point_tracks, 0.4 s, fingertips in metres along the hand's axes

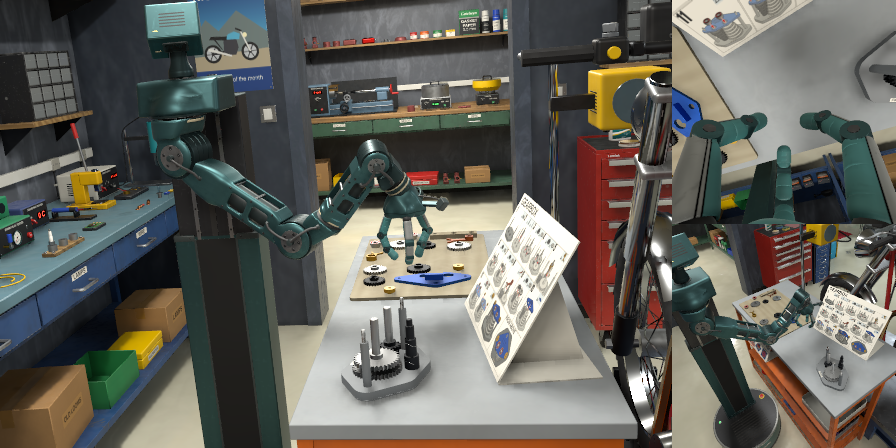R 161 70 1637, 9 97 23, -85 19 -49, 45, tips 0 -31 151, 26 15 151, -26 15 151. Base. Camera 633, -9 -97 -24
0: (402.9, 202.1, 1.609)
1: (417.6, 250.8, 1.653)
2: (394.7, 257.0, 1.621)
3 thumb: (0.000, -0.031, 0.151)
4 index: (0.026, 0.015, 0.151)
5 middle: (-0.026, 0.015, 0.151)
base: (0.000, 0.000, 0.000)

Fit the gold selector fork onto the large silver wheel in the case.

0: (407.1, 200.2, 1.699)
1: (418.6, 245.3, 1.753)
2: (402.1, 253.0, 1.703)
3 thumb: (0.000, -0.034, 0.152)
4 index: (0.029, 0.016, 0.152)
5 middle: (-0.029, 0.016, 0.152)
